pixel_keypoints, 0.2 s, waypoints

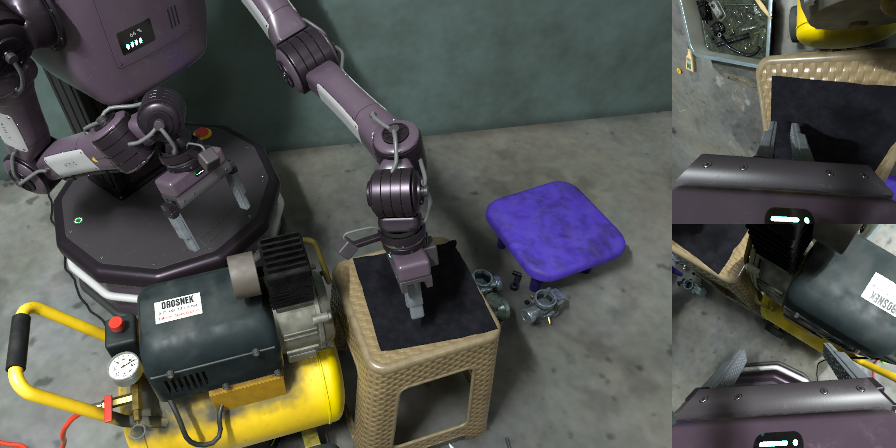R -201 -3 990, 30 78 55, -62 59 -51, 110. L 125 129 922, 20 83 52, -14 -50 85, 19. Camera 1187, -3 -67 -74

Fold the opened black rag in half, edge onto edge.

R352408500409464500354531500 L601500530594585524614596535
